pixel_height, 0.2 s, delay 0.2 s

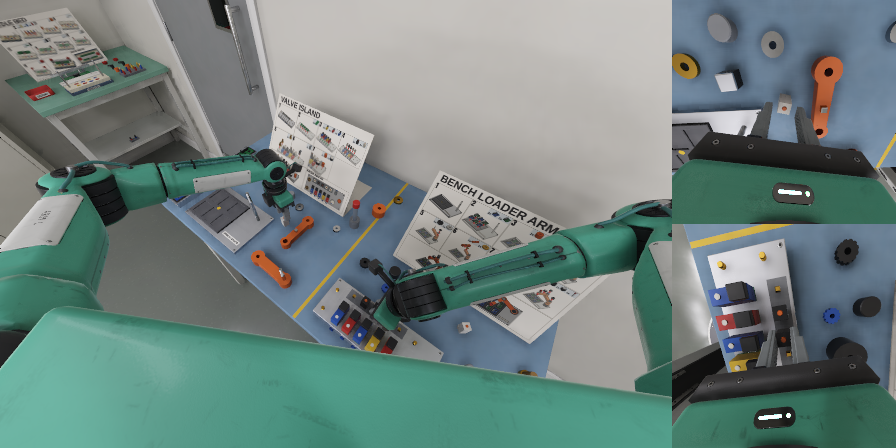R 107 643 200, -24 95 19, 61 0 79, 19. L -180 656 524, 0 100 0, 63 0 -78, 34. Base. Camera 715, 0 81 59, 100 0 0

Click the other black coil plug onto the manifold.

R377308063500501501491
